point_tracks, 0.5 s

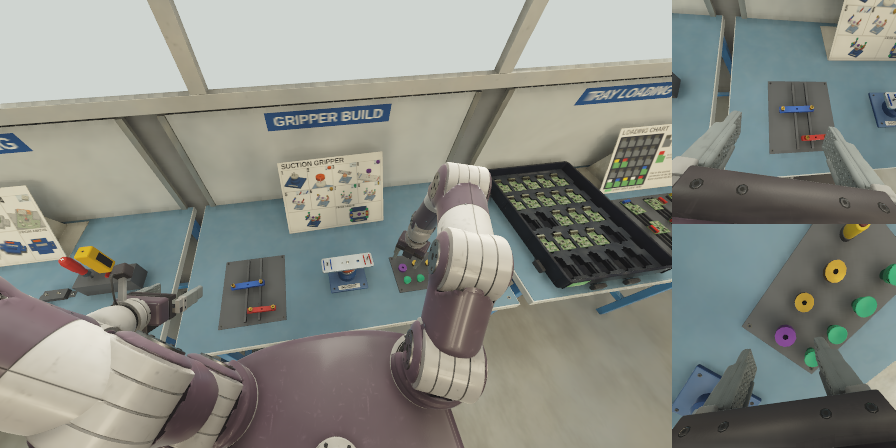R 256 127 914, 0 60 80, 84 44 -32, 68. L -387 164 609, 2 -8 100, 100 5 -2, 94. Base. Camera 893, 0 -60 -80
0: (413.7, 240.0, 0.817)
1: (394.3, 252.1, 0.928)
2: (416.7, 263.8, 0.899)
10: (135.6, 312.0, 0.490)
11: (199.0, 291.7, 0.608)
12: (152.7, 289.4, 0.611)
base: (0.000, 0.000, 0.000)

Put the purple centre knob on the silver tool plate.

0: (412.0, 245.2, 0.842)
1: (393.3, 256.3, 0.952)
2: (415.0, 268.0, 0.924)
10: (135.5, 311.9, 0.490)
11: (199.0, 291.7, 0.609)
12: (152.7, 289.3, 0.611)
